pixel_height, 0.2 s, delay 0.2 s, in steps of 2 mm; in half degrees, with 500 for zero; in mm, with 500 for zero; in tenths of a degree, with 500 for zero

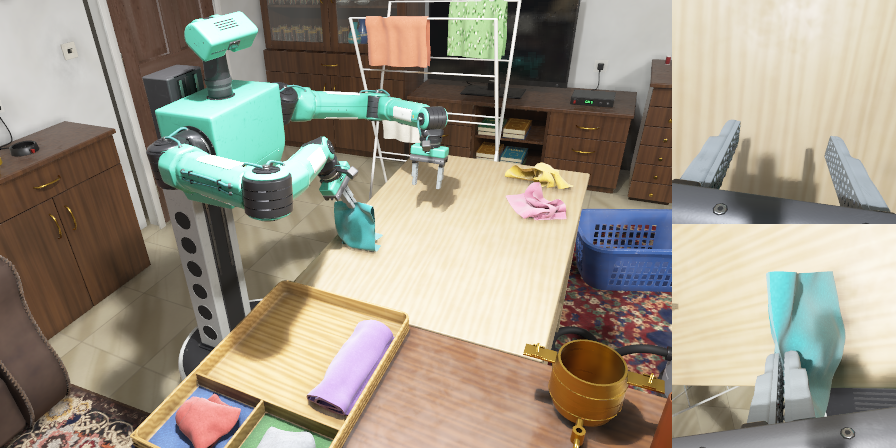R -4 736 1375, 40 89 23, -43 40 -81, 3. L 242 768 1538, -9 98 -15, -88 -1 47, 70. Base. Camera 1668, -3 51 86, 100 7 0

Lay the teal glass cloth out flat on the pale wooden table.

R346214453508500496497 L426182450 B500500500
